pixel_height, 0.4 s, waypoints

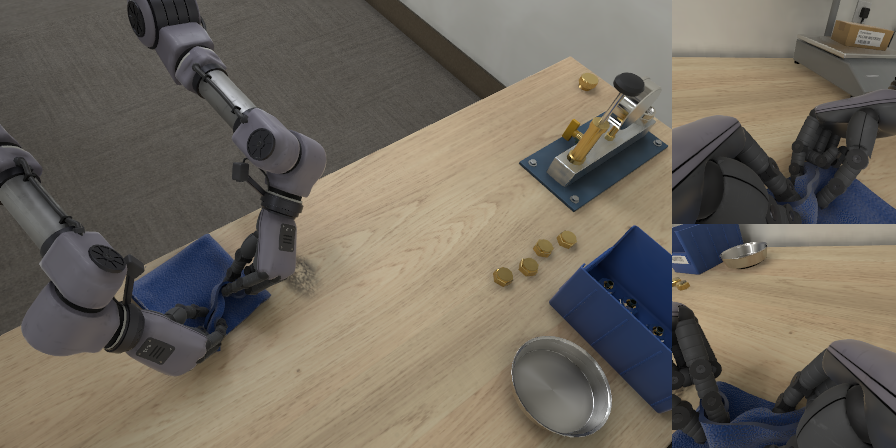R -123 735 316, 28 73 63, 78 21 -59, 7, tips 16 29 125, 22 60 126, 5 44 74, -11 40 66, -27 37 59. L -96 709 366, -64 73 -24, -41 -5 91, 0, tips 13 -40 126, 21 -53 126, 5 -45 63, -12 -43 56, -28 -40 51. Base. Camera 757, 8 82 57, 100 -10 0

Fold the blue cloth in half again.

R206317024498500496493t500509499i500490499r500500500l500500500 L230284047t503483494i498517494m500500500r500500500l500500500 B500500500
